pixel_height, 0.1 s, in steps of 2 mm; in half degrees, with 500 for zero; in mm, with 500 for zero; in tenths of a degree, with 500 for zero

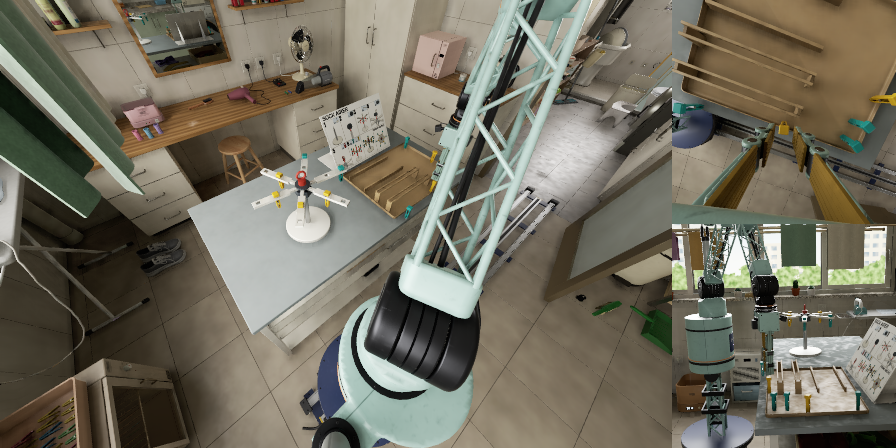R 480 683 831, 0 100 0, 63 0 78, 36. Base. Camera 1643, 0 79 61, 100 0 0

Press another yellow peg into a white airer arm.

R437175472500499500500 B500500500
